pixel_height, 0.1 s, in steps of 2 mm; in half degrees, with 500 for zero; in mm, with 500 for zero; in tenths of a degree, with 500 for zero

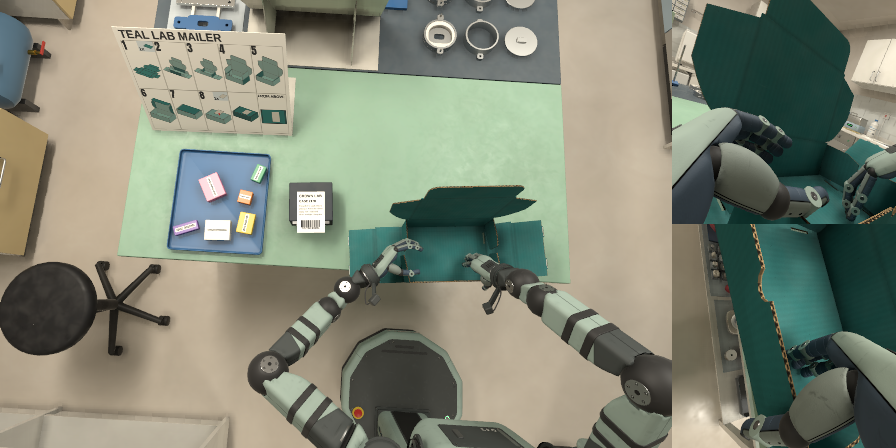R 408 1074 44, 18 94 -27, -49 33 81, 70, tips 14 7 105, 17 89 104, 3 90 105, -11 90 103. L 229 1023 87, 98 17 -6, -11 29 -95, 48, tips 19 -10 105, 18 -70 105, 4 -72 105, -9 -73 102. Base. Camera 1964, 1 98 18, 100 -1 0

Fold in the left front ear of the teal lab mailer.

R476278441496500499499t500501500i500500500m500502501r500501500 L415259468500500500457t497469492i500518497m500510498r499502500 B500500500
